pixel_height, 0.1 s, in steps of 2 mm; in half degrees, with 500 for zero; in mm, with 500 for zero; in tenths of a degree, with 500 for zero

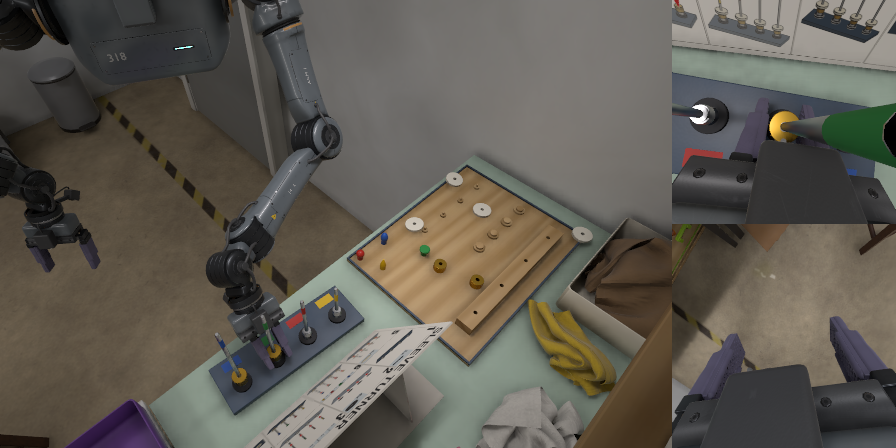R -627 801 554, 2 97 -25, -100 0 -7, 94. L -138 836 344, 38 78 -50, -80 -1 -61, 33. Base. Camera 1632, -2 77 64, 100 2 0

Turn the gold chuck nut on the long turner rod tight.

R071262416500500500500 L273345398501500500499
